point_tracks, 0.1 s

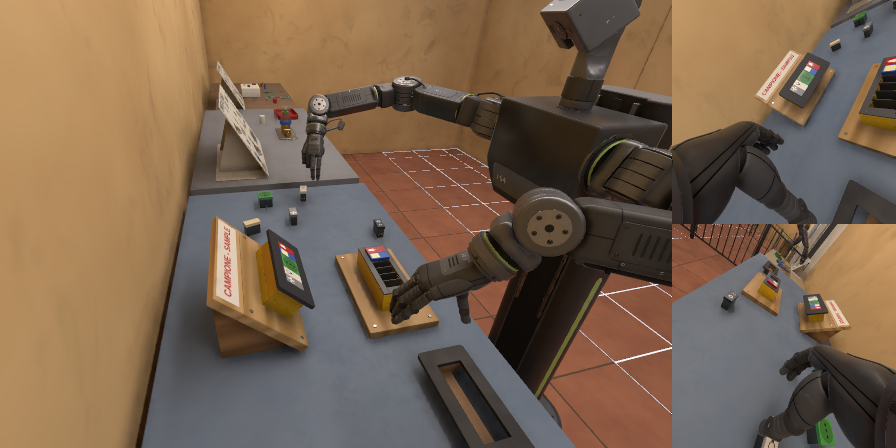R -60 -164 1116, -4 86 51, -9 50 -86, 58, tips 12 4 105, 20 74 106, 5 75 105, -8 34 55, -18 33 50. L 139 130 511, -4 86 51, 99 11 -11, 81, tips 13 10 103, 18 -89 104, 3 -90 105, -11 -90 102, -24 -88 86. Base. Camera 539, 4 -86 -51
0: (316.7, 134.2, 1.055)
1: (317.8, 166.9, 1.150)
2: (314.5, 176.1, 1.083)
3: (0.012, 0.004, 0.105)
4: (0.020, 0.074, 0.106)
5: (0.005, 0.075, 0.105)
6: (-0.008, 0.034, 0.055)
7: (-0.018, 0.033, 0.050)
10: (446.7, 243.6, 0.450)
11: (465.3, 316.6, 0.506)
12: (395.2, 306.9, 0.517)
13: (0.013, 0.010, 0.103)
14: (0.018, -0.089, 0.104)
15: (0.003, -0.090, 0.105)
16: (-0.011, -0.090, 0.102)
17: (-0.024, -0.088, 0.086)
base: (0.000, 0.000, 0.000)

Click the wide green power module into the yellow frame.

0: (313.6, 133.6, 1.073)
1: (314.2, 165.8, 1.167)
2: (312.5, 175.0, 1.101)
4: (0.020, 0.074, 0.105)
10: (446.8, 243.9, 0.450)
11: (465.4, 316.8, 0.506)
12: (395.3, 307.2, 0.517)
